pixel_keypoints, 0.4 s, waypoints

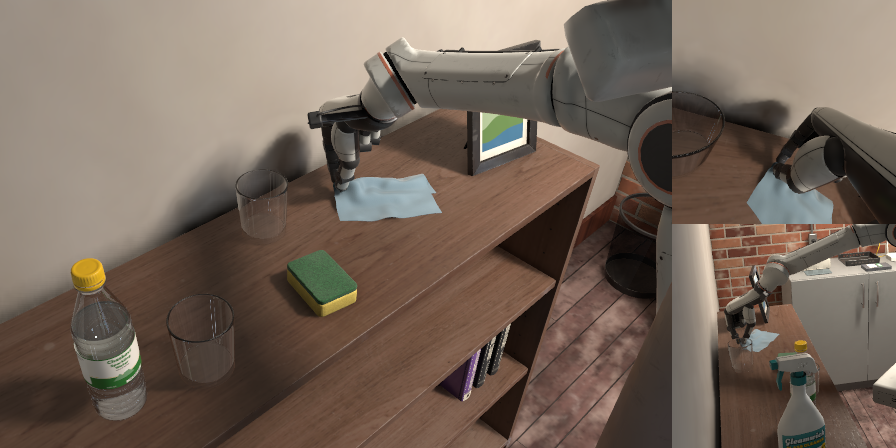R 7 -78 1141, -5 75 66, -34 -63 70, 0, tips 22 57 175, 24 77 177, 10 64 89, -14 61 80, -32 60 73. Camera 1631, 3 -79 -62

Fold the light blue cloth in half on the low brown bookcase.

R507337500505434499500422502t501517494i502485494m500500500r500500500l500500500
